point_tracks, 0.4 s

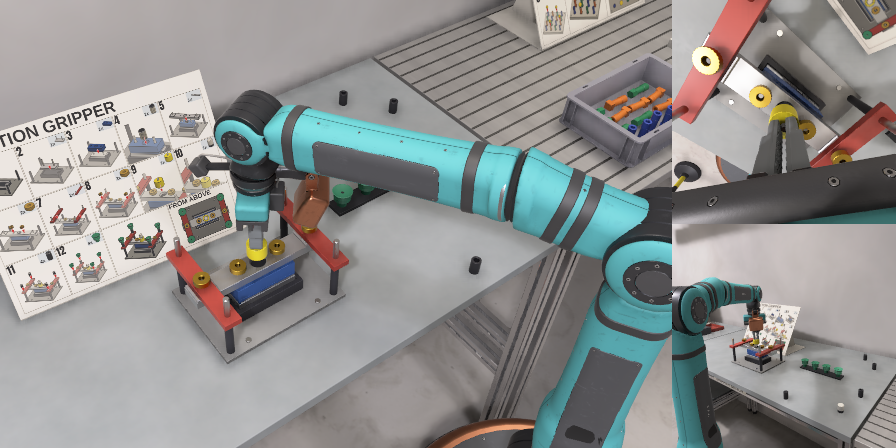R -127 22 1211, -5 70 72, 0 -72 70, 6. Base. Camera 1031, 4 -70 -72
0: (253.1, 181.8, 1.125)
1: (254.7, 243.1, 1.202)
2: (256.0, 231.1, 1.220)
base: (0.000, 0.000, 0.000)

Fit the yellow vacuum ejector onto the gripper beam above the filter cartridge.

0: (253.4, 184.5, 1.130)
1: (255.1, 243.8, 1.209)
2: (256.1, 234.7, 1.223)
